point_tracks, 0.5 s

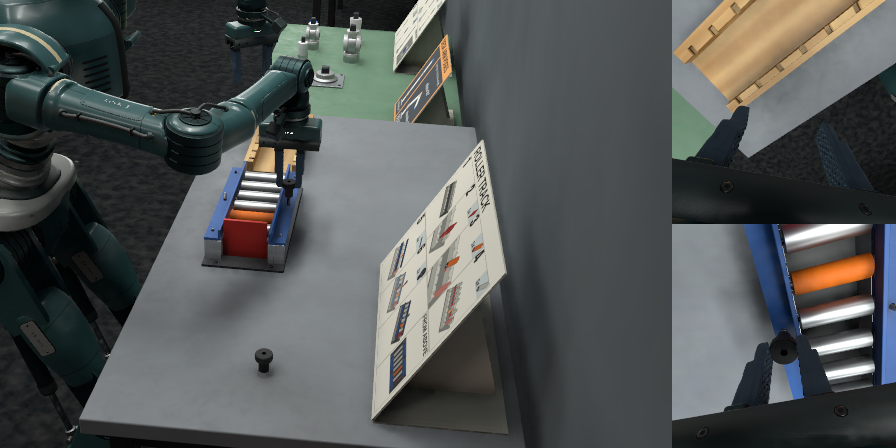R -88 -83 1688, -5 87 49, -100 -8 4, 24. L -192 -340 2038, -5 87 48, -81 24 -53, 66. Base. Camera 858, 5 -87 -49
0: (290.0, 119.7, 1.630)
1: (299.9, 179.9, 1.687)
2: (276.5, 178.0, 1.689)
10: (251.0, 21.4, 1.980)
11: (234.0, 76.3, 2.015)
12: (266.7, 70.4, 2.060)
base: (0.000, 0.000, 0.000)

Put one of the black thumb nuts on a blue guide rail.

0: (289.6, 122.9, 1.632)
1: (296.9, 182.7, 1.690)
2: (278.8, 181.2, 1.691)
10: (251.0, 21.4, 1.980)
11: (234.1, 76.3, 2.015)
12: (266.7, 70.4, 2.061)
